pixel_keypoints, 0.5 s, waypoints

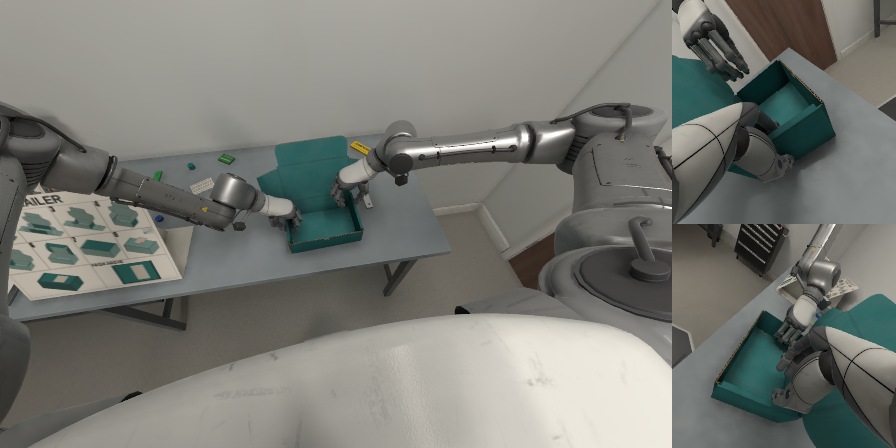R 42 -70 702, -2 52 85, -100 7 -6, 27, tips 15 30 134, 25 73 135, 7 73 135, -11 74 131. L -159 14 761, 0 53 85, -97 19 -12, 4, tips 18 -44 132, 24 -63 135, 7 -64 134, -11 -65 130. Base. Head -13 58. Camera 682, 0 -53 -85

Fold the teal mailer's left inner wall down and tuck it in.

R507436475509476478497471486t500503500i500498500m500498500r500496500 L444473501449506502453505500t494474487i497517493m500503498r500501499 B500500500
